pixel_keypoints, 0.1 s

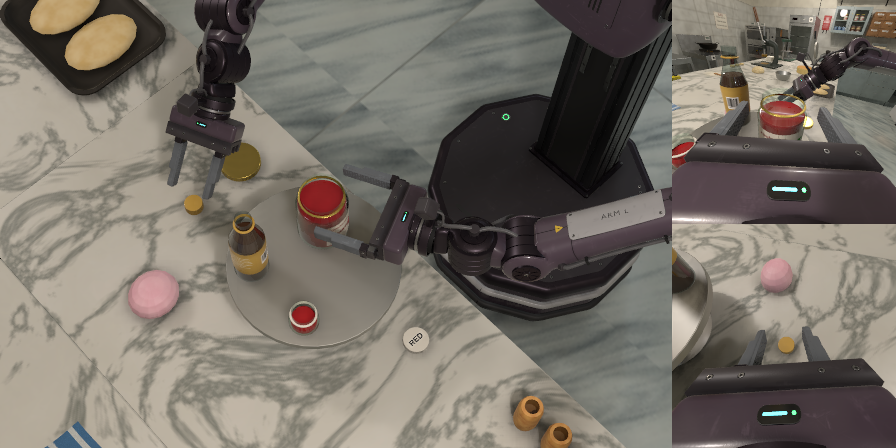R -233 -63 1710, -28 91 30, -92 -34 18, 51. L 2 -32 1560, -92 -30 25, 38 -83 40, 100. Camera 1579, -1 -44 -90

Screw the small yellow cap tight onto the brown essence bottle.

R374335500376451500336429500 L593507478527428475503509481
